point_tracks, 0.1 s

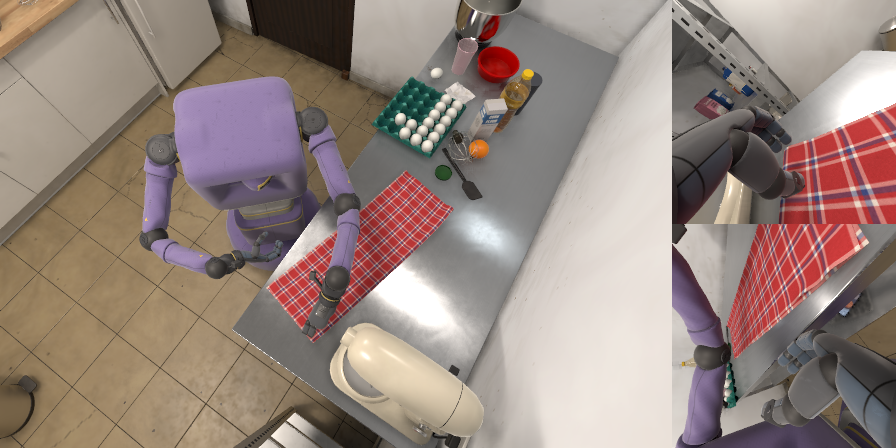R -221 55 1281, 56 -82 14, 61 52 61, 50, tips 17 8 105, 26 73 106, 7 73 106. L -67 315 1186, -7 52 85, 45 -75 49, 40, tips 17 -13 106, 26 -68 107, 7 -68 107. Camera 2161, 1 -38 -92
0: (250.2, 267.9, 1.264)
1: (263.5, 233.8, 1.259)
2: (277.9, 243.8, 1.302)
3: (0.017, 0.008, 0.105)
4: (0.026, 0.073, 0.106)
5: (0.007, 0.073, 0.106)
10: (315.0, 309.8, 1.083)
11: (318.4, 313.6, 1.200)
12: (309.4, 330.0, 1.171)
13: (0.017, -0.013, 0.106)
14: (0.026, -0.068, 0.107)
15: (0.007, -0.068, 0.107)

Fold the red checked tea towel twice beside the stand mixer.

0: (250.3, 268.1, 1.270)
1: (263.6, 234.1, 1.265)
2: (277.9, 244.0, 1.307)
10: (314.8, 309.8, 1.088)
11: (318.2, 313.6, 1.205)
12: (309.2, 329.8, 1.176)
14: (0.026, -0.068, 0.106)
15: (0.007, -0.068, 0.106)
